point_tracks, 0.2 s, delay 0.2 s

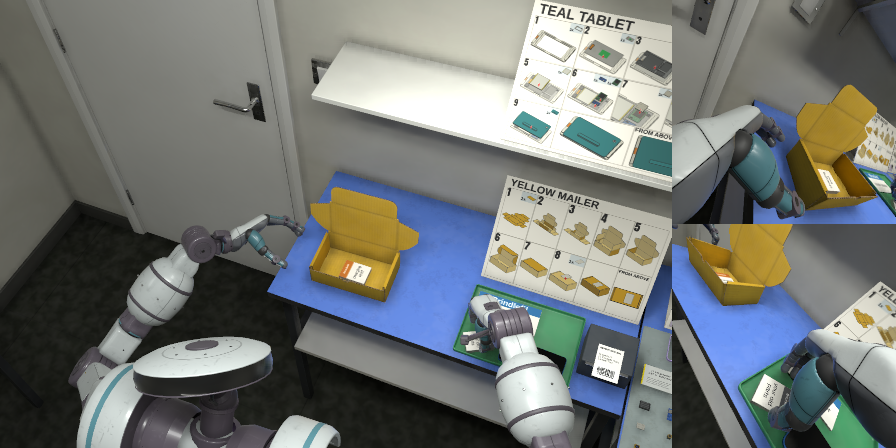R 367 275 1829, 6 61 79, -8 -79 61, 64, tips 22 16 153, 30 100 155, 6 100 154. L -129 61 2009, 88 47 10, -34 76 -56, 100, tips 21 2 153, 30 -118 155, 6 -118 154. Base. Camera 2487, -6 -61 -79
0: (484.1, 306.5, 1.734)
1: (482.6, 345.7, 1.803)
2: (476.0, 316.7, 1.855)
3: (0.022, 0.016, 0.153)
4: (0.030, 0.100, 0.155)
5: (0.006, 0.100, 0.154)
10: (250.6, 224.6, 1.997)
11: (280.6, 261.7, 1.976)
12: (296.7, 228.5, 2.042)
13: (0.021, 0.002, 0.153)
14: (0.030, -0.118, 0.155)
15: (0.006, -0.118, 0.154)
base: (0.000, 0.000, 0.000)

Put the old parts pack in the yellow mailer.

0: (484.8, 307.8, 1.736)
1: (483.4, 346.8, 1.805)
2: (476.7, 317.7, 1.856)
3: (0.021, 0.015, 0.153)
4: (0.030, 0.099, 0.155)
5: (0.006, 0.101, 0.154)
10: (250.6, 224.6, 1.997)
11: (280.6, 261.6, 1.976)
12: (296.7, 228.6, 2.043)
